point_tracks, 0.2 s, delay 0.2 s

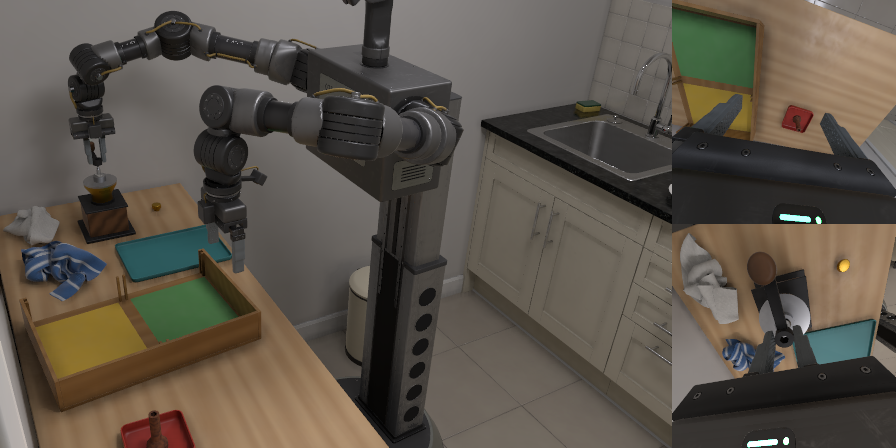R -673 -185 1873, -5 87 49, 87 -20 44, 26. L -214 52 1288, -4 87 49, 52 44 -73, 110. Base. Camera 1010, 5 -87 -49
0: (89.9, 116.9, 1.815)
1: (87.3, 158.7, 1.863)
2: (104.0, 156.1, 1.883)
10: (222.0, 194.8, 1.229)
11: (238.4, 266.4, 1.240)
12: (211.3, 235.0, 1.335)
base: (0.000, 0.000, 0.000)

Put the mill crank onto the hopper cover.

0: (90.5, 122.8, 1.820)
1: (92.6, 163.5, 1.874)
2: (99.9, 162.4, 1.883)
10: (222.2, 194.6, 1.229)
11: (238.6, 266.3, 1.240)
12: (211.5, 234.9, 1.335)
